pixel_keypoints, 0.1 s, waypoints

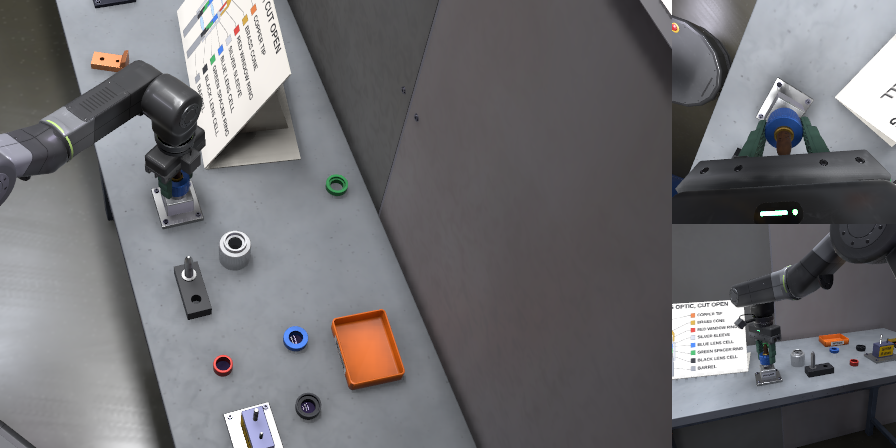R -292 -77 1795, -11 53 84, 57 -66 49, 47. Camera 1582, 12 -53 -84

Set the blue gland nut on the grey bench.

R340375499343453500339416498
